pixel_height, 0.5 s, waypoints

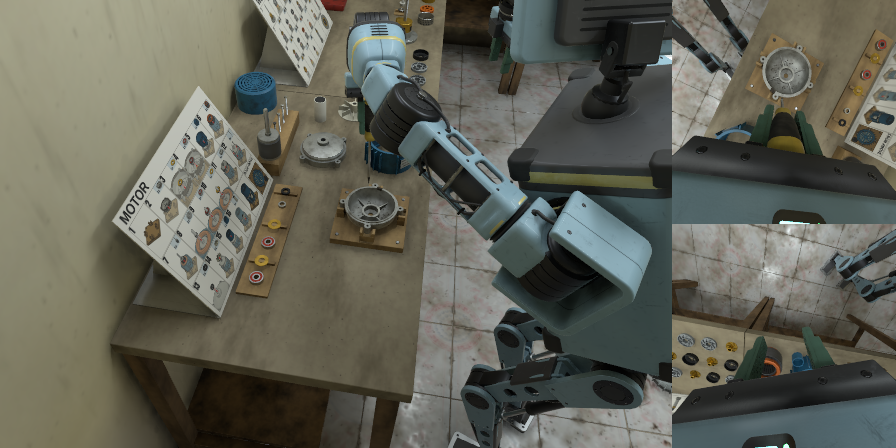R 414 697 1185, 0 100 0, 25 0 -97, 50. L 82 726 952, 3 91 -41, -100 -1 -8, 29. Base. Camera 927, 0 74 67, 100 -1 0

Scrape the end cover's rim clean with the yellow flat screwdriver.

R499061230499499501500 L387135186500536500471 B500500500
